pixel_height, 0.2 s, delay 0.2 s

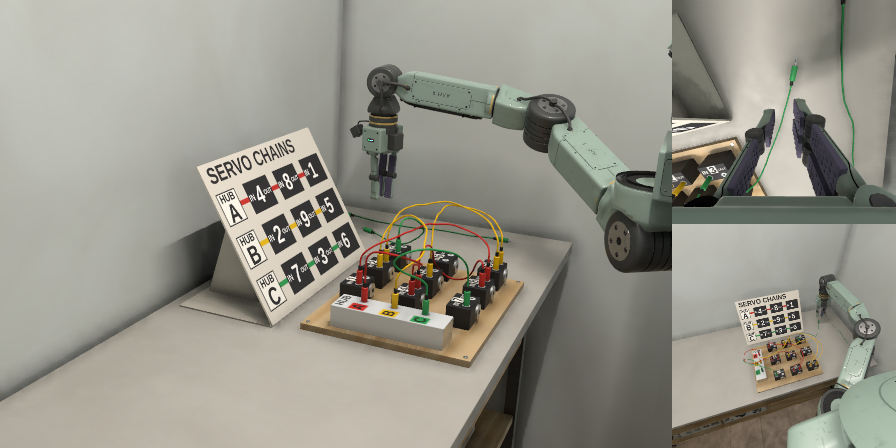R 116 489 1800, 0 100 -1, 65 0 76, 22. Base. Camera 604, 1 30 95, 100 -3 0

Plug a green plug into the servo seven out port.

R374199086501515500500 B500500500
